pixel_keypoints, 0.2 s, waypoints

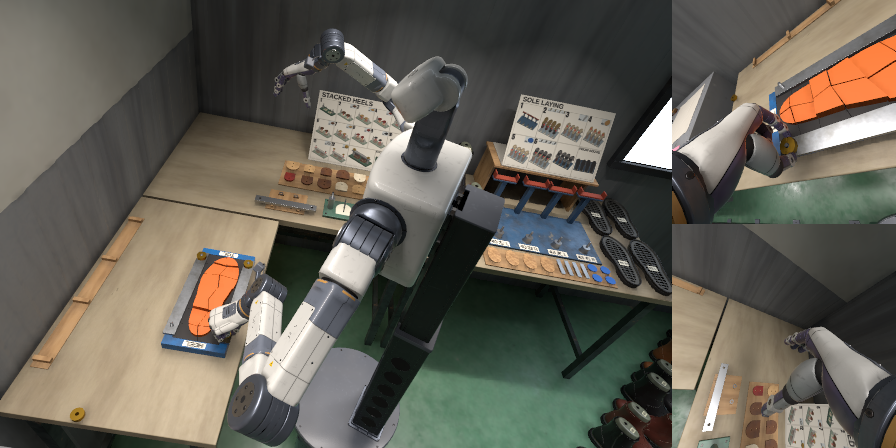R -141 -406 1329, -16 72 68, -89 -41 22, 96, tips 15 -12 123, 21 106 124, 4 106 125, -13 107 122, -28 104 102. L -300 293 1116, -16 72 68, 98 2 21, 12, tips 16 -26 124, 22 -63 125, 6 -45 63, -10 -42 57, -22 -41 52. Camera 1066, 16 -72 -68

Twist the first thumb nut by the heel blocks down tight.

R459257500 L388620501393659499385659502t505473490i498526489m500500500r499499499l500499499
